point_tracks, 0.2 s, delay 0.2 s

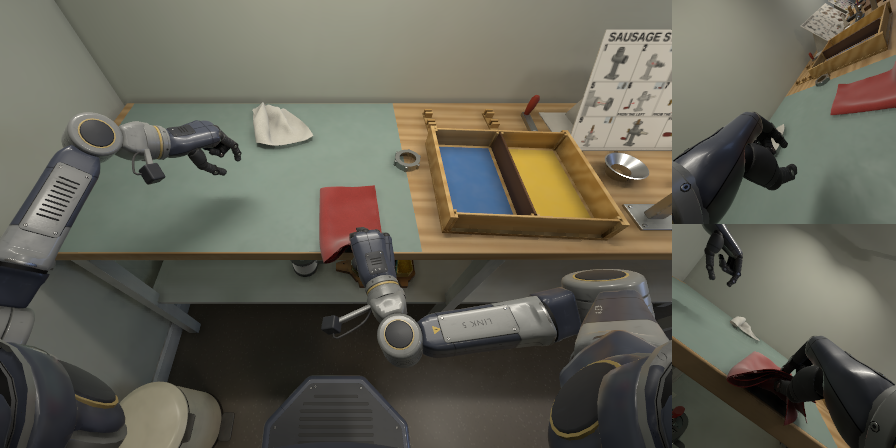R 39 36 615, -15 -18 97, -14 -97 -20, 0, tips 14 38 125, 17 53 126, 6 44 65, -10 40 58, -21 40 53. L -239 -135 632, 25 33 91, -70 71 -7, 16, tips 15 -25 124, 15 -69 125, 6 -44 74, -10 -40 66, -22 -39 60. Base. Head 0 55. Camera 1431, 0 -57 -82
0: (367.4, 255.9, 0.498)
1: (353.7, 244.0, 0.617)
2: (352.5, 235.2, 0.613)
3: (0.014, 0.038, 0.125)
4: (0.017, 0.053, 0.126)
5: (0.006, 0.044, 0.065)
6: (-0.010, 0.040, 0.058)
7: (-0.021, 0.040, 0.053)
10: (189.2, 128.3, 0.523)
11: (222.1, 168.3, 0.631)
12: (233.8, 156.9, 0.633)
13: (0.015, -0.025, 0.124)
14: (0.015, -0.069, 0.125)
15: (0.006, -0.044, 0.074)
16: (-0.010, -0.040, 0.066)
17: (-0.022, -0.039, 0.060)
base: (0.000, 0.000, 0.000)
head: (0.000, 0.958)

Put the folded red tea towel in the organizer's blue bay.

0: (368.9, 230.9, 0.478)
1: (355.2, 228.6, 0.598)
2: (353.8, 219.3, 0.595)
3: (0.019, 0.073, 0.108)
4: (0.024, 0.018, 0.108)
5: (0.006, 0.045, 0.063)
6: (-0.010, 0.041, 0.058)
7: (-0.021, 0.042, 0.051)
10: (189.1, 128.4, 0.523)
11: (222.0, 168.4, 0.631)
12: (233.8, 157.0, 0.633)
13: (0.015, -0.024, 0.124)
14: (0.015, -0.068, 0.125)
15: (0.006, -0.043, 0.075)
16: (-0.010, -0.040, 0.067)
17: (-0.021, -0.039, 0.059)
